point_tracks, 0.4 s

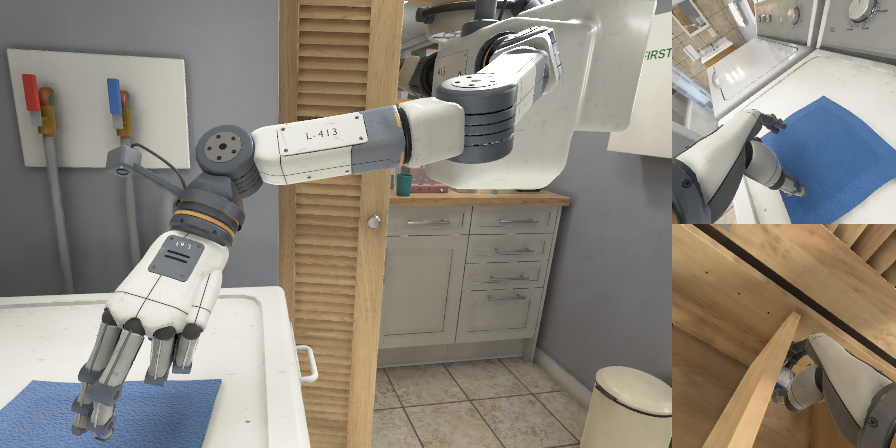R -267 -162 1079, -99 12 -12, 15 27 -95, 33, tips 16 21 124, 24 69 125, 6 69 125, -10 43 56, -22 41 51. L -183 139 371, -28 92 26, 7 -25 97, 90, tips 15 6 125, 24 -99 126, 6 -99 125, -10 -40 66, -21 -39 59. Camera 1256, 4 -96 -26
0: (278.9, 156.5, 1.094)
1: (233.8, 159.7, 1.105)
2: (232.1, 162.3, 1.054)
3: (0.016, 0.021, 0.124)
4: (0.024, 0.069, 0.125)
5: (0.006, 0.069, 0.125)
6: (-0.010, 0.043, 0.056)
7: (-0.022, 0.041, 0.051)
10: (153.8, 257.8, 0.340)
11: (160.4, 345.3, 0.424)
12: (91.7, 422.0, 0.317)
13: (0.015, 0.006, 0.125)
14: (0.024, -0.099, 0.126)
15: (0.006, -0.099, 0.125)
16: (-0.010, -0.040, 0.066)
17: (-0.021, -0.039, 0.059)

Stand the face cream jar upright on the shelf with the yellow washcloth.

0: (278.9, 157.6, 1.095)
1: (233.6, 161.2, 1.098)
2: (232.3, 163.1, 1.062)
3: (0.019, 0.053, 0.114)
4: (0.021, 0.053, 0.121)
5: (0.005, 0.055, 0.120)
7: (-0.021, 0.041, 0.052)
10: (153.7, 257.9, 0.339)
11: (160.4, 345.3, 0.424)
12: (91.4, 422.3, 0.317)
16: (-0.010, -0.041, 0.066)
